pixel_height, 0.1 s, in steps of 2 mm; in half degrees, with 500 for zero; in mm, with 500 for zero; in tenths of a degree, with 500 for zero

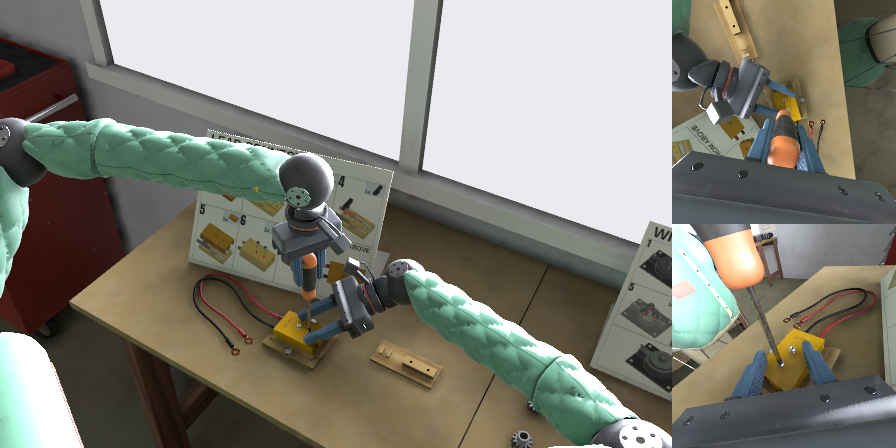R -43 945 791, -89 40 -20, -22 0 98, 50. L -39 796 785, 0 100 1, -88 1 -47, 29. Base. Camera 1858, 1 65 76, 100 -1 0

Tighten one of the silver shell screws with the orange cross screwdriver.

R307327455500500499500 L307275530499560501490 B500500500
